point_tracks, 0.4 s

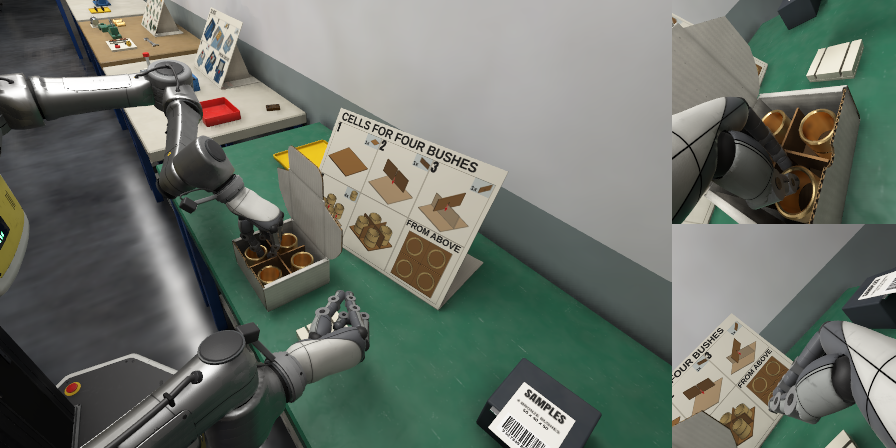R 15 121 610, 12 -48 87, 99 8 -10, 0, tips 17 43 135, 18 56 136, 7 47 76, -11 44 67. L -154 62 821, -1 78 63, -98 -14 16, 0, tips 17 -40 134, 17 -62 135, 7 -49 68, -11 -47 60. Base. Camera 624, 0 -78 -63
0: (334.9, 356.5, 0.506)
1: (337.9, 297.5, 0.611)
2: (350.2, 298.7, 0.609)
3: (0.017, 0.043, 0.135)
4: (0.018, 0.056, 0.136)
5: (0.007, 0.047, 0.076)
6: (-0.011, 0.044, 0.067)
10: (257.5, 207.5, 0.746)
11: (260.0, 251.0, 0.823)
12: (268.7, 252.4, 0.820)
13: (0.017, -0.040, 0.134)
14: (0.017, -0.062, 0.135)
15: (0.007, -0.049, 0.068)
16: (-0.011, -0.047, 0.060)
base: (0.000, 0.000, 0.000)

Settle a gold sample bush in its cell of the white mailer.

0: (334.9, 356.6, 0.505)
1: (337.9, 297.5, 0.611)
2: (350.2, 298.7, 0.609)
3: (0.018, 0.046, 0.134)
4: (0.018, 0.056, 0.135)
5: (0.007, 0.047, 0.077)
6: (-0.011, 0.044, 0.068)
10: (257.7, 207.1, 0.746)
11: (258.5, 250.4, 0.824)
12: (270.4, 252.2, 0.820)
13: (0.016, -0.034, 0.134)
14: (0.016, -0.068, 0.135)
15: (0.007, -0.047, 0.078)
16: (-0.011, -0.045, 0.069)
